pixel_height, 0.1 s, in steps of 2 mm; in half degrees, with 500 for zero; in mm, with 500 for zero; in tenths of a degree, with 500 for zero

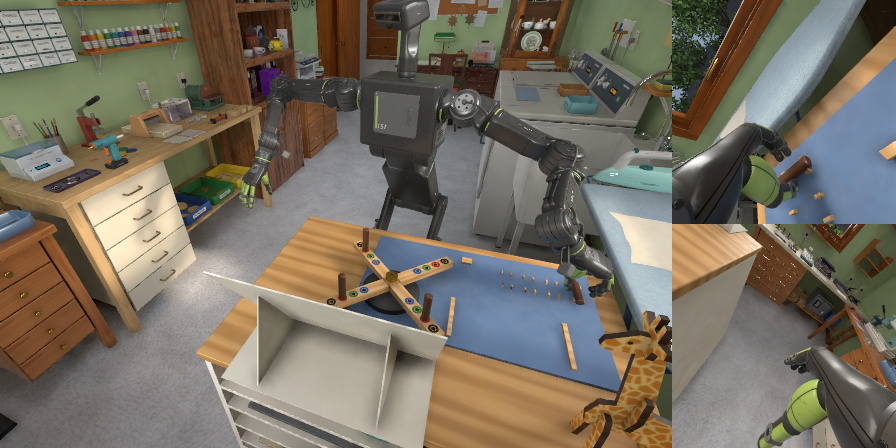R -314 640 1145, 0 100 0, -54 0 -84, 96, tips 15 -12 123, 21 106 124, 4 106 125, -13 107 122, -28 104 102. L 600 624 611, 14 97 19, -93 7 35, 34, tips 15 -22 125, 24 -71 125, 7 -71 125, -10 -40 66, -22 -39 59. Base. Camera 1503, -2 56 83, 100 3 0

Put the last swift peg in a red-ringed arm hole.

R259198431t500500500 L579289437500500500499t500500500r500500500l500500500 B500500500
